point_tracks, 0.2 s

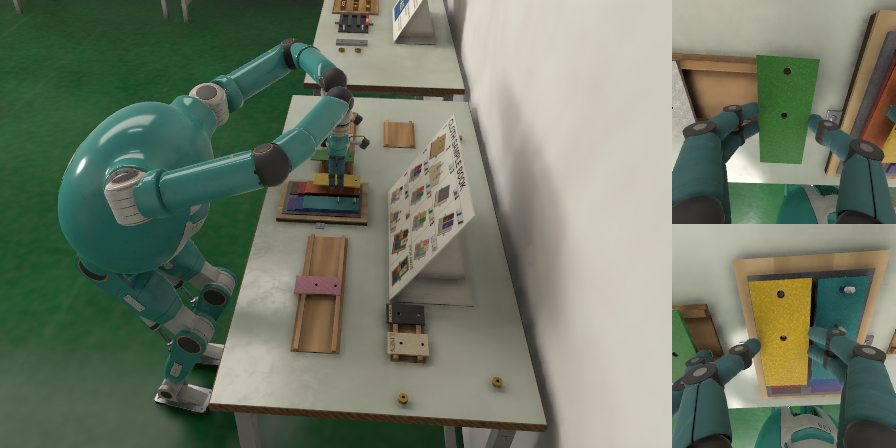R 4 -129 1558, -2 77 64, -7 63 -77, 51, tips 0 -35 145, 12 34 146, -12 34 146. L -9 -210 1677, -1 77 64, -6 64 -77, 51, tips 0 34 145, 12 -34 147, -12 -34 147. Base. Camera 1813, 1 -77 -64
0: (337.2, 139.3, 1.481)
1: (337.1, 169.5, 1.585)
2: (335.4, 184.1, 1.530)
3: (0.000, -0.035, 0.145)
4: (0.012, 0.034, 0.146)
5: (-0.012, 0.034, 0.146)
10: (332.4, 117.4, 1.601)
11: (331.3, 159.6, 1.650)
12: (332.9, 146.7, 1.705)
13: (0.000, 0.034, 0.145)
14: (0.012, -0.034, 0.147)
15: (-0.012, -0.034, 0.147)
base: (0.000, 0.000, 0.000)

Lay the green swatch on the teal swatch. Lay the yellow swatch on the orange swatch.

0: (337.2, 139.8, 1.482)
1: (336.9, 171.4, 1.580)
2: (335.6, 183.0, 1.537)
3: (0.000, -0.024, 0.143)
4: (0.012, 0.025, 0.145)
5: (-0.012, 0.025, 0.145)
10: (332.3, 117.3, 1.601)
11: (331.4, 158.2, 1.656)
12: (332.7, 148.0, 1.699)
13: (0.000, 0.023, 0.143)
14: (0.012, -0.024, 0.145)
15: (-0.012, -0.025, 0.145)
